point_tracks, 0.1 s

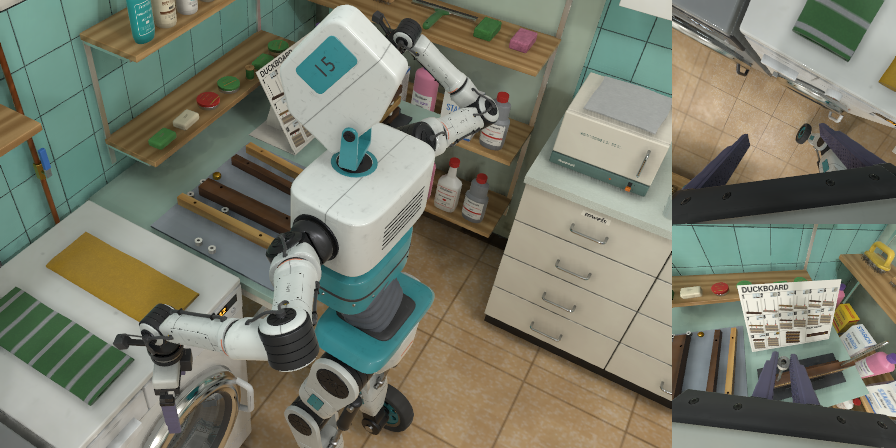R 74 -455 2029, -44 18 88, 78 -41 47, 21. L -338 370 1459, -4 71 70, -9 -70 71, 128. Base. Camera 2254, 5 -71 -71
0: (380.1, 53.2, 1.923)
1: (354.6, 71.3, 2.019)
2: (365.1, 67.1, 2.039)
10: (169.0, 365.4, 1.374)
11: (178.5, 367.7, 1.511)
12: (173.4, 429.2, 1.406)
base: (0.000, 0.000, 0.000)

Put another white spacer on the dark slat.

0: (379.9, 54.8, 1.927)
1: (357.1, 71.7, 2.028)
2: (362.4, 69.6, 2.037)
10: (169.0, 365.4, 1.374)
11: (178.5, 367.6, 1.511)
12: (173.4, 429.2, 1.406)
